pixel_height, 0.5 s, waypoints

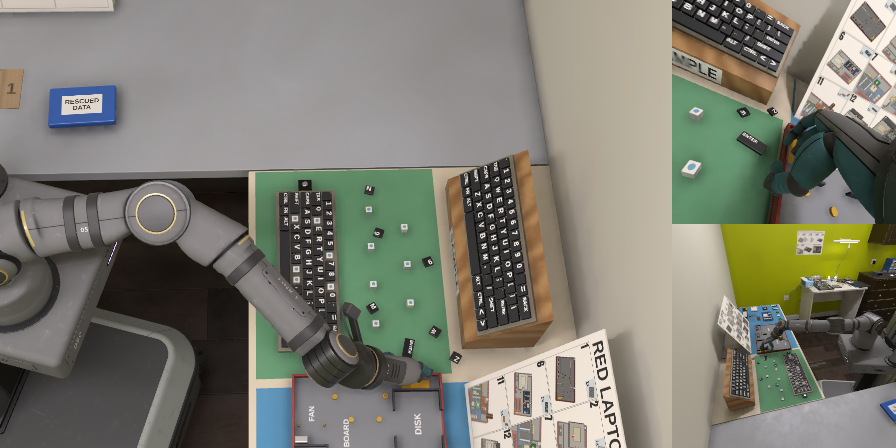R 155 1420 426, 7 95 29, 97 0 -23, 15, tips 14 20 91, 14 58 92, 5 37 62. Base. Camera 1443, 3 90 43, 100 -4 0

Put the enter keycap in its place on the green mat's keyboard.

R408350000499499499501t500499500i500500500m500500501
